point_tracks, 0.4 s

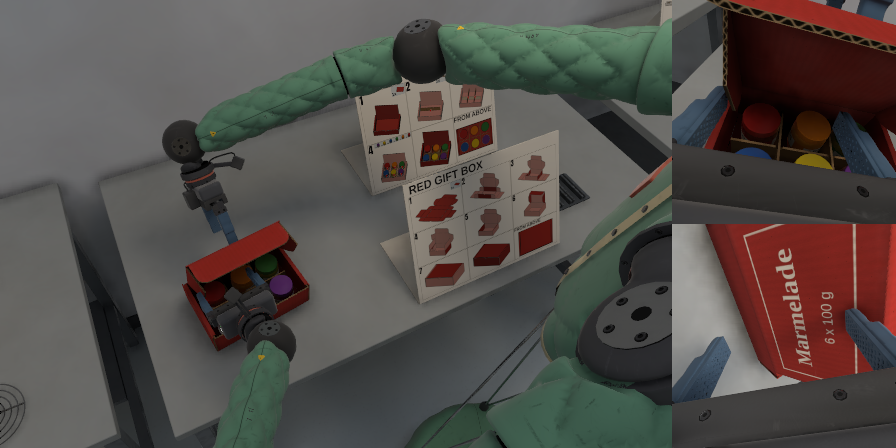R -243 19 1127, 29 88 37, 48 20 -85, 110. L -227 129 1080, -54 -42 73, 83 -43 37, 100. Base. Camera 1076, 4 -61 -80
0: (201.1, 181.1, 1.083)
1: (214.1, 225.4, 1.183)
2: (231.9, 238.5, 1.072)
10: (249.9, 317.3, 0.993)
11: (251.2, 271.8, 1.102)
12: (198.7, 299.2, 1.058)
base: (0.000, 0.000, 0.000)

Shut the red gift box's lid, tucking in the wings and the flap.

0: (201.2, 181.1, 1.083)
1: (214.2, 225.4, 1.183)
2: (232.0, 238.6, 1.072)
10: (244.2, 326.9, 0.984)
11: (246.1, 280.1, 1.093)
12: (192.9, 308.0, 1.049)
